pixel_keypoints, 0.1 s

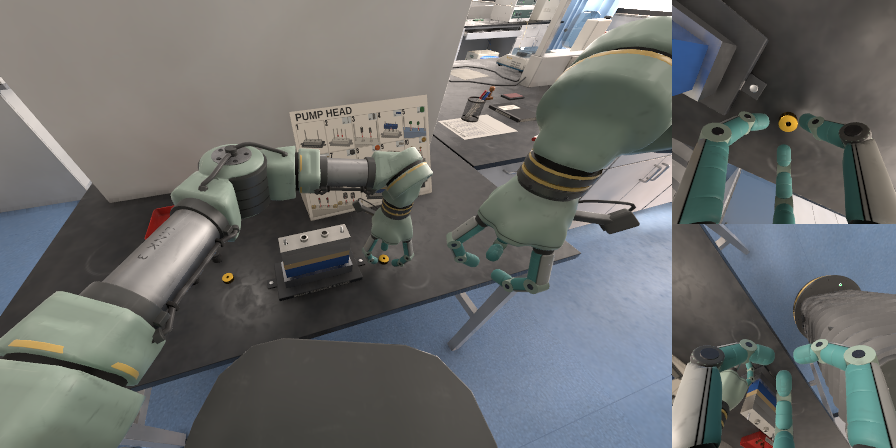R 222 63 362, 0 70 71, -69 52 -51, 24, tips 0 -20 132, 18 10 133, -17 10 132. L 121 77 602, 0 70 71, 13 -70 70, 41, tips 0 28 147, 25 -14 147, -24 -14 147. Base. Head 3 45. Camera 1333, 0 -70 -71

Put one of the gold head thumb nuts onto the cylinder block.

R693471500654548503641577497t500500500i500500500m501500500 L556495517547530518548562510i500500500m500500500 B500500500
